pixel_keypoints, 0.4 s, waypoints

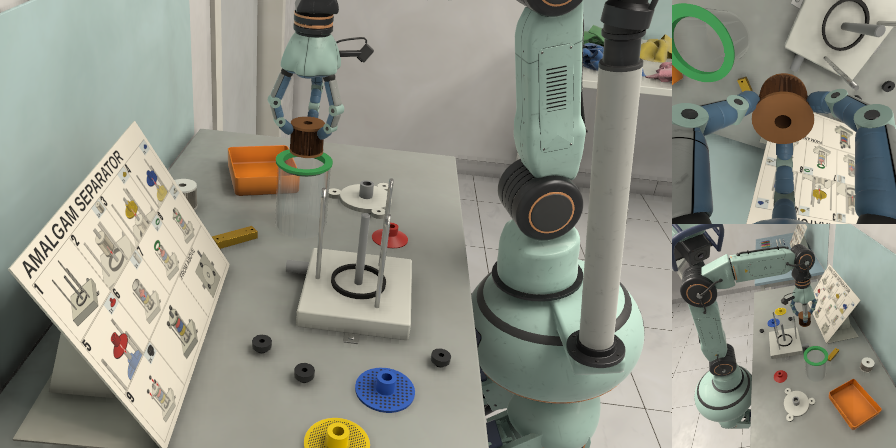R -45 -162 1083, -7 86 51, -19 49 -85, 49, tips 0 -33 146, 28 16 146, -28 17 146. Base. Camera 685, 7 -86 -51

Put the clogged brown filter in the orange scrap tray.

R462232570463327559455343573t500527489i470479482m529478483
